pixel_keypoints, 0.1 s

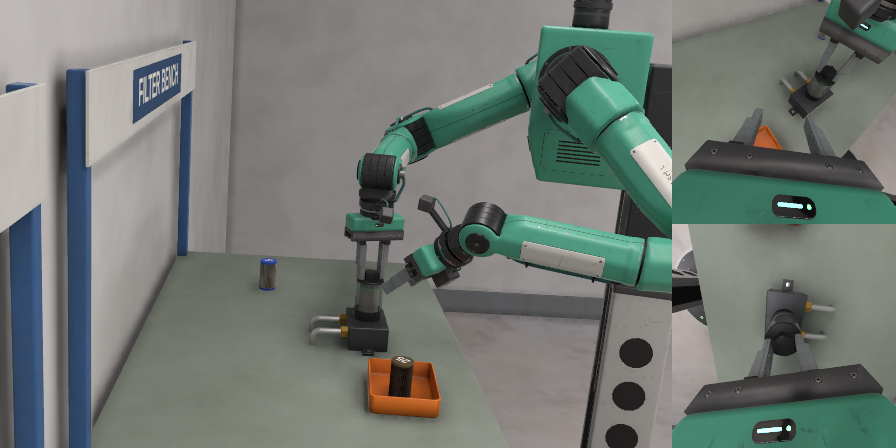R 70 99 1689, -7 97 25, -94 2 -35, 33. L 120 107 1511, -59 47 66, 68 -14 72, 62. Camera 1468, 7 -97 -24

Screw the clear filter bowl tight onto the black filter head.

R539486499539571495529571502 L609542500
